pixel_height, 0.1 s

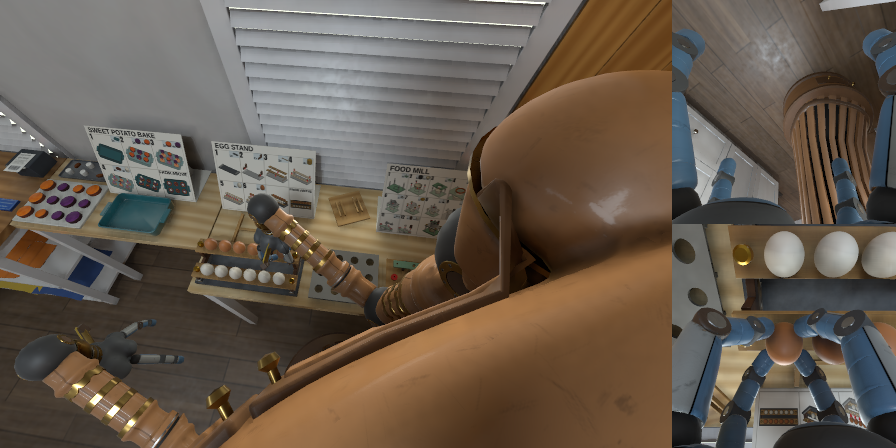R -194 863 386, 0 100 0, -61 0 79, 37, tips 0 -28 178, 28 0 178, 0 29 178, -28 0 178. L -569 860 32, 0 100 0, -7 0 100, 195, tips 0 110 179, 110 0 179, 0 -110 179, -110 0 179. Base. Camera 991, 0 86 50, 100 0 0

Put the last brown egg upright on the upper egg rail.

R281251125500501500486t500500500i499500500m500499499r501500500 L139362131 B500500500
